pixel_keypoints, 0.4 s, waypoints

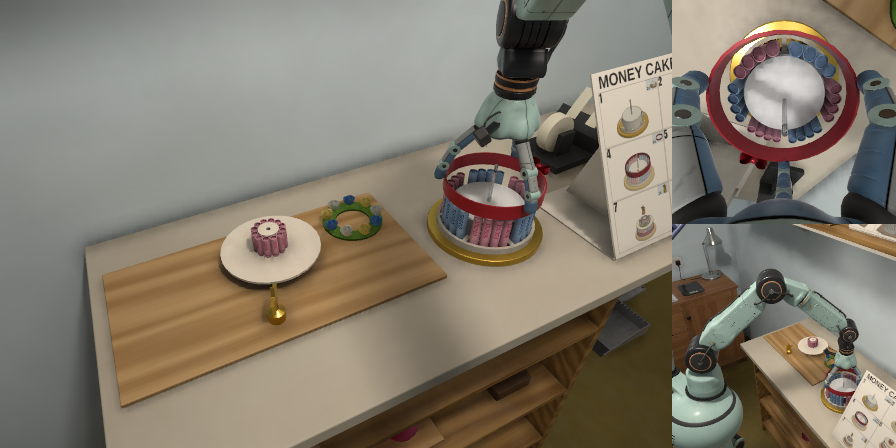R 263 -78 785, 3 77 63, -35 -59 73, 142, tips 0 -90 141, 78 44 142, -76 44 144. Base. Camera 552, -3 -78 -63

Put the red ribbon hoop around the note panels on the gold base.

R667336492685475504627394497t500504502i496498502m504497502
